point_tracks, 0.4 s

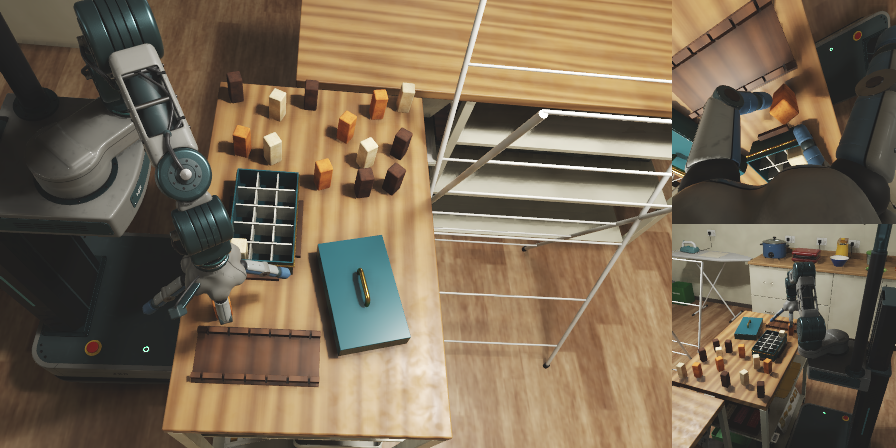R -217 129 961, -10 49 87, -32 -84 44, 49, tips 0 -34 158, 124 0 138, 0 33 157, -124 0 138. Base. Camera 1011, 10 -49 -87
0: (212.0, 265.4, 0.857)
1: (222.7, 309.2, 0.945)
2: (214.8, 276.0, 0.976)
3: (0.000, -0.034, 0.158)
4: (0.124, 0.000, 0.138)
5: (0.000, 0.033, 0.157)
6: (-0.124, 0.000, 0.138)
base: (0.000, 0.000, 0.000)

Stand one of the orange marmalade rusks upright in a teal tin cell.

0: (213.6, 269.2, 0.872)
1: (224.0, 312.3, 0.960)
2: (216.3, 279.6, 0.990)
5: (0.000, 0.034, 0.157)
